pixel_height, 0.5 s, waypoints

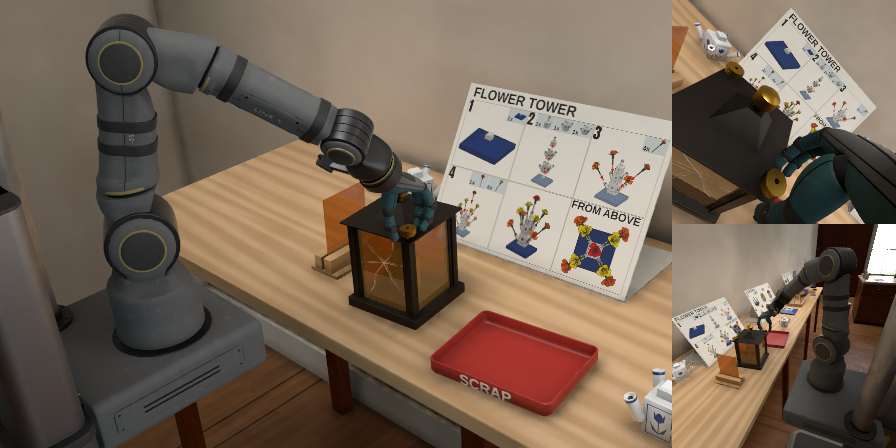R 51 613 1173, 0 100 0, 80 0 60, 39, tips 13 13 105, 20 64 105, 6 65 105. Base. Camera 793, -4 45 89, 100 10 0

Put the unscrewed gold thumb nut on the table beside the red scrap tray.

R407226180500500500487t500507500i500493500m500494500 B500500500
